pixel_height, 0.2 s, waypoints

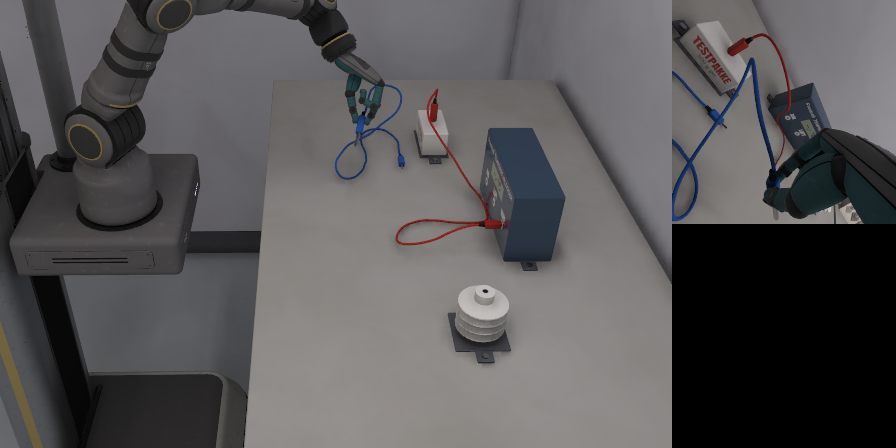R 56 661 1217, -10 92 -37, 97 1 -23, 2, tips 13 29 104, 14 48 106, 5 38 53. Base. Camera 791, 1 59 80, 100 -1 0

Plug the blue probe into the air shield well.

R391121151521514493498t501509497i501491497m500500499
